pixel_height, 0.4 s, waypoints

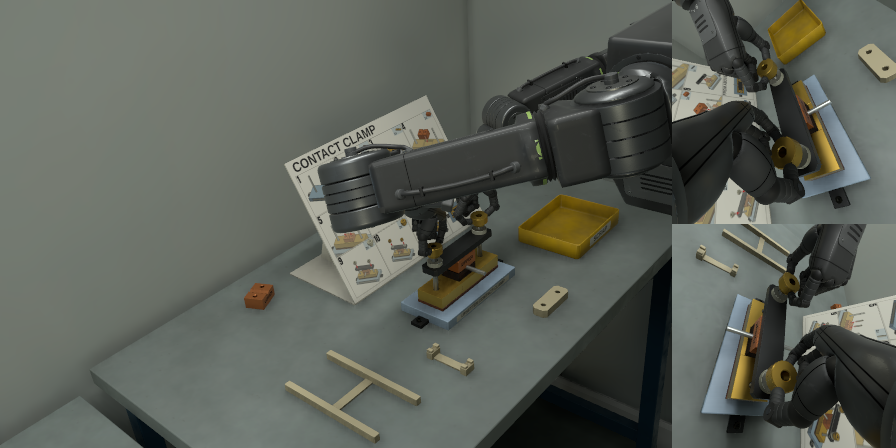R 193 707 1257, 15 99 6, -92 16 -35, 15, tips 14 20 90, 14 59 92, 5 36 55, -8 33 49, -18 33 44. L 93 705 1155, -8 99 -14, -49 -16 -86, 15, tips 14 -20 90, 14 -59 92, 5 -37 55, -8 -34 49, -18 -33 44. Base. Camera 832, -5 48 88, 99 11 0

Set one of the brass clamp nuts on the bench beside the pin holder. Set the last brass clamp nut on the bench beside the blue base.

R477218128498384501485t501507497i502488495m500500499r499502498l500502498 L432251128503384500486t501492498i502511495m500500498r500499499l500500499 B500500500
